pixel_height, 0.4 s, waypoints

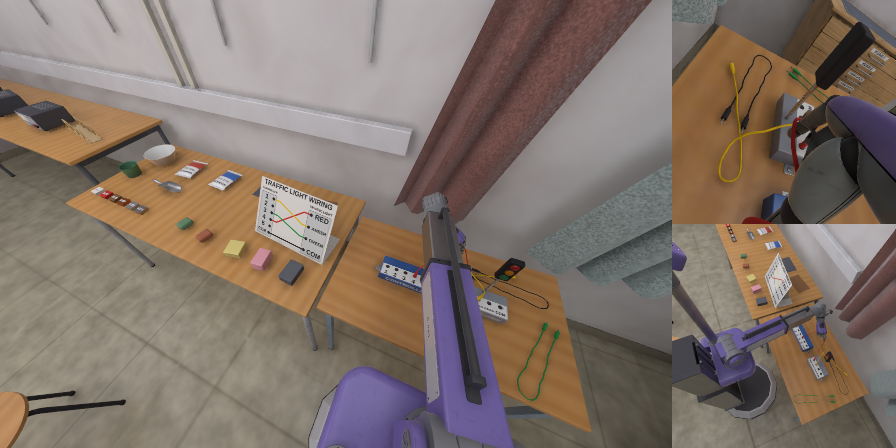R 463 749 541, 8 99 8, 77 -1 -64, 57, tips 15 -5 122, 16 99 120, 6 36 87, -9 32 78, -18 32 70. Base. Head 23 49. Camera 926, 0 75 66, 100 0 0

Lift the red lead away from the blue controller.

R449243188485496512483t500511500i500490503m500498494r500498495l501499496 B499500500 E500500
